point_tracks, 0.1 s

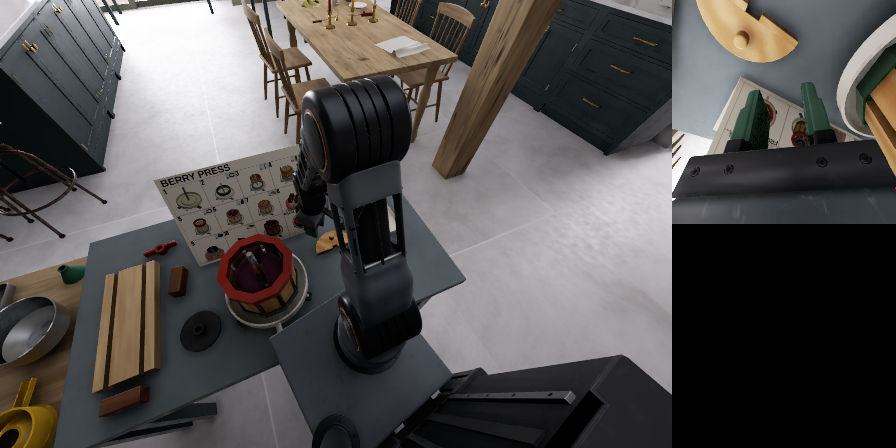R -64 10 757, -1 58 82, -39 75 -53, 34. Base. Camera 1522, 0 -57 -82
0: (311.2, 200.6, 0.659)
1: (317.7, 219.6, 0.772)
2: (310.0, 233.2, 0.743)
base: (0.000, 0.000, 0.000)

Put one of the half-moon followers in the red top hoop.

0: (319.7, 204.5, 0.696)
1: (327.1, 222.7, 0.806)
2: (316.1, 233.9, 0.782)
